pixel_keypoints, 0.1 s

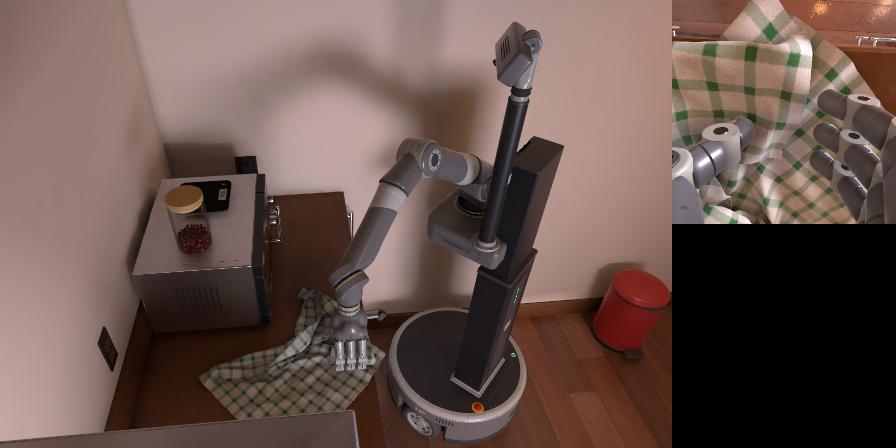R 36 367 1445, 1 82 57, 9 57 -82, 51, tips 0 -38 176, 30 36 178, 0 36 178, -30 36 178. Camera 2166, -1 -77 -64

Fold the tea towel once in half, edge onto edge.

R512648502510676505513709500t500500500i500499500m500499500r500500500
